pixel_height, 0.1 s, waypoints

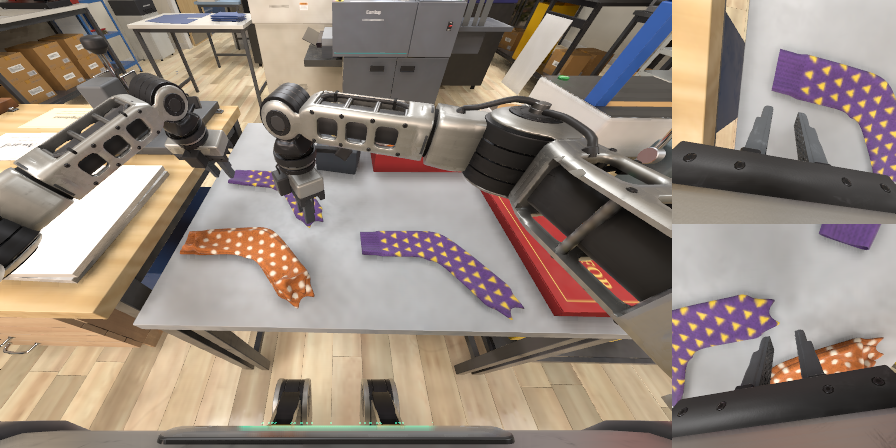R -64 351 329, 2 100 1, 48 0 -88, 28. L -285 348 464, 3 95 31, 100 0 -8, 28. Base. Head 0 50. Camera 417, 0 77 64, 100 0 0

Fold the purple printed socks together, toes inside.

R308198063500505502500 L232160065500505500500 B499500500 E500499
